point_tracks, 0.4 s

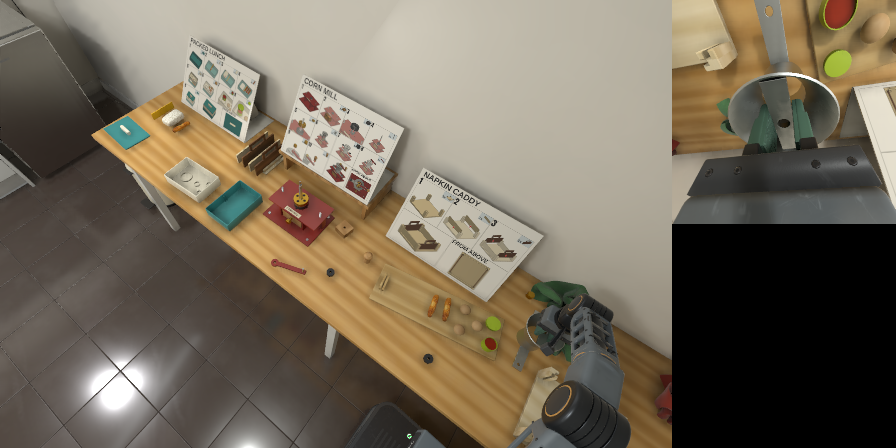R 612 317 994, -6 52 85, -81 -53 27, 22. Base. Camera 1121, 5 -52 -85
0: (570.4, 319.4, 0.892)
1: (550.9, 335.4, 0.988)
2: (537.0, 326.7, 0.999)
base: (0.000, 0.000, 0.000)

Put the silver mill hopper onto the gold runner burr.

0: (570.7, 318.4, 0.888)
1: (547.6, 332.3, 0.987)
2: (540.5, 327.9, 0.993)
